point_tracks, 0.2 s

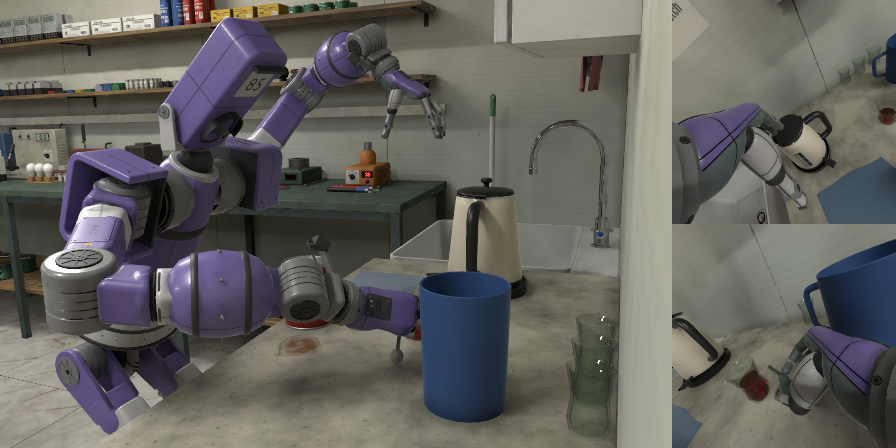R 109 153 991, 28 37 88, 95 2 -31, 0, tips 18 37 106, 19 54 107, 6 45 64, -10 42 58. L 162 -195 1320, 4 98 20, -91 -5 42, 96, tips 15 12 123, 21 -106 124, 4 -106 125, -13 -107 122. Camera 415, -4 -98 -20
0: (387.2, 297.7, 0.885)
1: (396.3, 317.1, 0.994)
2: (408.5, 317.9, 0.988)
3: (0.018, 0.037, 0.106)
4: (0.019, 0.054, 0.107)
5: (0.006, 0.045, 0.064)
6: (-0.010, 0.042, 0.058)
10: (409.7, 74.7, 1.296)
11: (385.0, 132.4, 1.344)
12: (436.8, 131.8, 1.295)
13: (0.015, 0.012, 0.123)
14: (0.021, -0.106, 0.124)
15: (0.004, -0.106, 0.125)
16: (-0.013, -0.107, 0.122)

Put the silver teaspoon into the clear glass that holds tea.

0: (388.6, 290.0, 0.889)
1: (398.1, 302.4, 1.002)
2: (410.2, 303.3, 0.996)
3: (0.018, 0.040, 0.105)
4: (0.020, 0.051, 0.106)
10: (409.8, 74.8, 1.296)
11: (385.1, 132.5, 1.344)
12: (436.9, 131.8, 1.295)
